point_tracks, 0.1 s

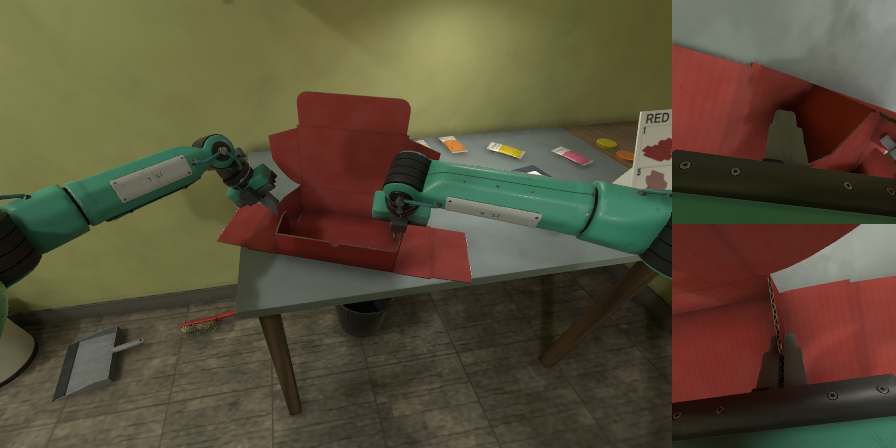R 141 8 710, 9 41 91, 98 14 -16, 2. L -142 -36 775, 56 54 63, 83 -40 -39, 0. Base. Head 5 43. Camera 527, 0 -73 -68
0: (401.2, 202.2, 0.601)
1: (390.9, 225.8, 0.711)
2: (400.7, 227.1, 0.708)
10: (243.2, 178.8, 0.700)
11: (281.6, 207.2, 0.771)
12: (275.6, 210.6, 0.779)
base: (0.000, 0.000, 0.000)
head: (0.083, 0.745)

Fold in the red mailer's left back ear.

0: (400.6, 206.6, 0.610)
1: (390.6, 229.7, 0.720)
2: (400.6, 231.0, 0.716)
10: (249.7, 182.8, 0.686)
11: (287.0, 211.1, 0.762)
12: (280.8, 213.8, 0.770)
